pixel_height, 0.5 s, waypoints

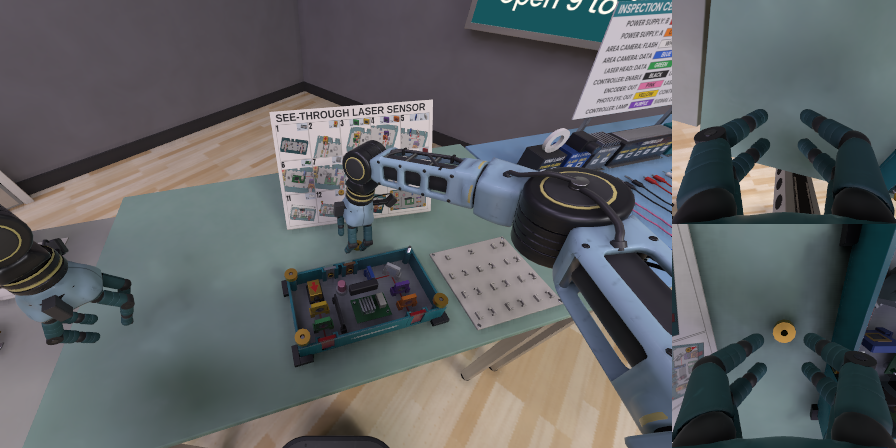R 40 507 421, -8 100 -2, 27 0 -96, 41, tips 19 -28 131, 19 28 131, -19 28 131, -19 -28 131. L -383 434 186, 0 100 0, 82 0 58, 33, tips 19 24 131, 19 -24 131, -19 -24 131, -19 24 131. Base. Head 0 47. Camera 549, 0 73 68, 100 0 0

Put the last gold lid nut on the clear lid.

R350241027500520501497t500503500i500497500m500498500r500502500 L106318115500500500501t500500499i500499500m500500500r500500500 B500499500 E500500
